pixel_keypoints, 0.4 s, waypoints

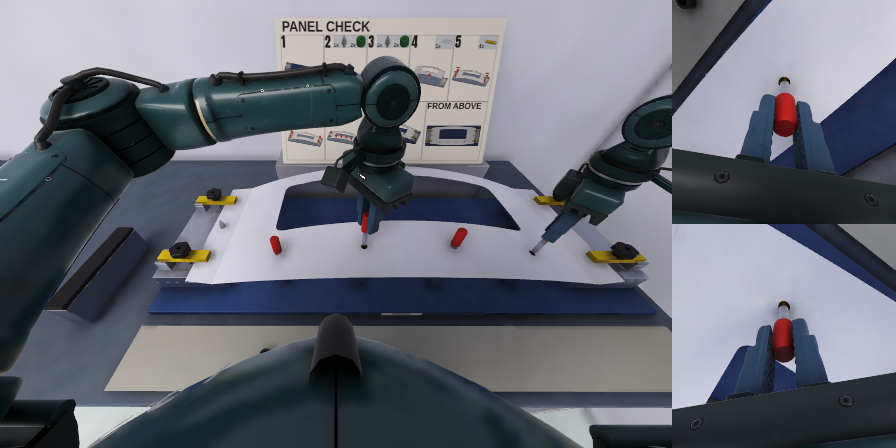R 416 15 430, 0 70 72, -71 50 -49, 16. L 58 -3 404, 0 70 71, -53 -60 59, 17. Base. Head 0 46. Camera 494, 0 -70 -72

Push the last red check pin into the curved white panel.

R765440517713511507710520524 L539416523528496507534507532 B500500500 E501498
